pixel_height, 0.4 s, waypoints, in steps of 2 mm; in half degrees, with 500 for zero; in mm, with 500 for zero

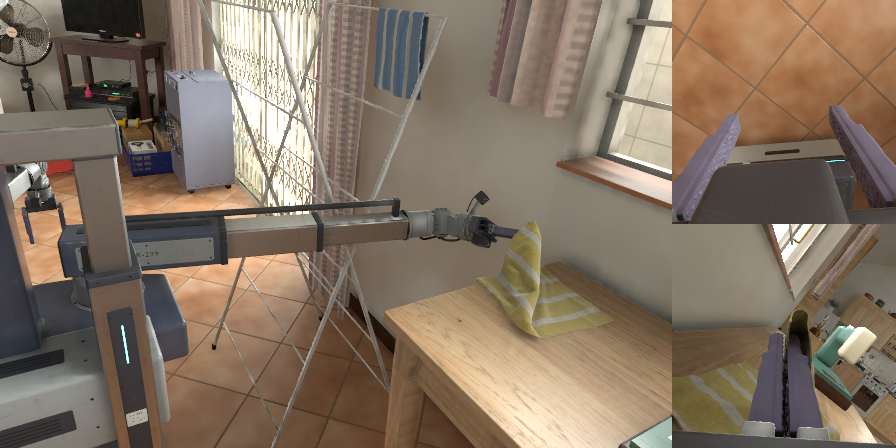R 462 480 979, 69 -21 -69, -67 -54 -51, 2. L -871 766 1398, 0 100 0, 88 0 47, 80. Camera 1343, 2 43 90, 100 -5 0

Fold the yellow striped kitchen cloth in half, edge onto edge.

R531260399488486553498 L048236288
